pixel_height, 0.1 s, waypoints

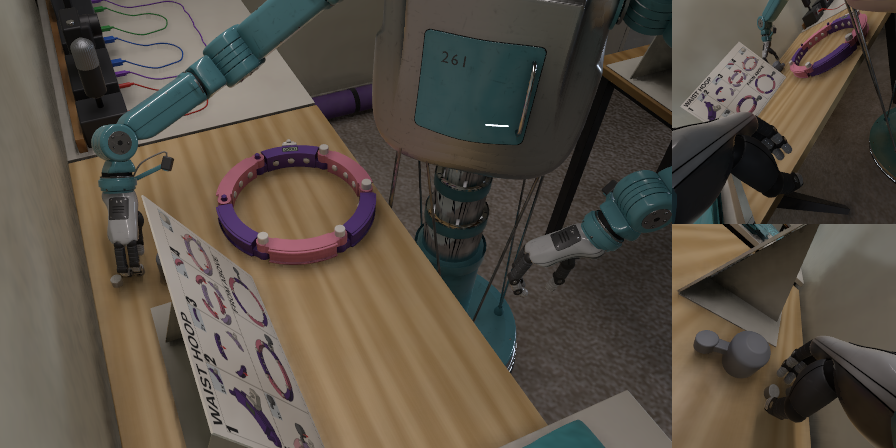R -370 861 776, 0 100 1, 6 1 -100, 34, tips 15 22 124, 21 71 125, 4 71 125. L 335 779 650, 0 100 0, 100 0 5, 32, tips 15 -23 124, 22 -70 126, 4 -71 126. Base. Camera 897, 0 70 71, 100 0 0

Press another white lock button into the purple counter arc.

R137260032500500500501t500500500i500500500m500500500 L536283118500500500501t500501500m500501500 B500500499
